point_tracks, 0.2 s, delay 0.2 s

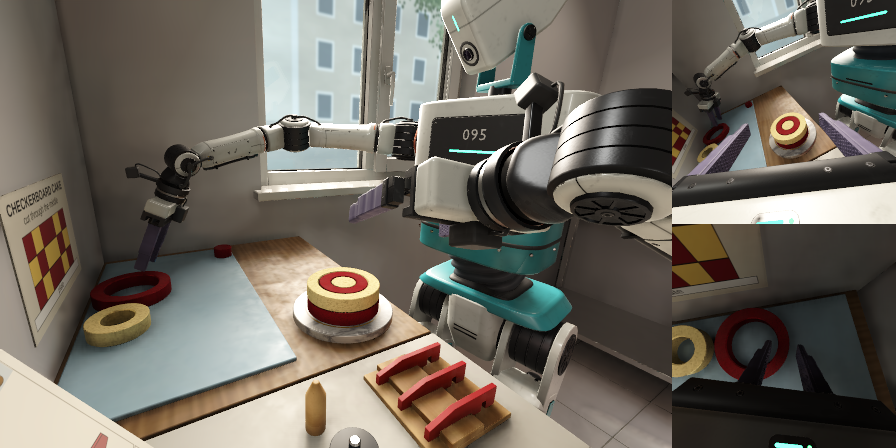R -454 87 743, -42 89 17, -16 -26 95, 46. L 93 -4 427, -28 13 95, 95 14 26, 128. Base. Camera 1209, 2 -96 -26
0: (161.9, 214.7, 0.722)
1: (139.5, 264.8, 0.712)
2: (151.1, 254.5, 0.774)
10: (460.5, 203.5, 0.313)
11: (448.6, 227.4, 0.446)
12: (352.0, 211.5, 0.408)
base: (0.000, 0.000, 0.000)

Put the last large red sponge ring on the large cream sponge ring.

0: (160.0, 228.2, 0.728)
1: (137.6, 278.1, 0.717)
2: (149.3, 266.8, 0.780)
10: (460.6, 203.2, 0.313)
11: (448.7, 227.2, 0.446)
12: (352.1, 211.3, 0.408)
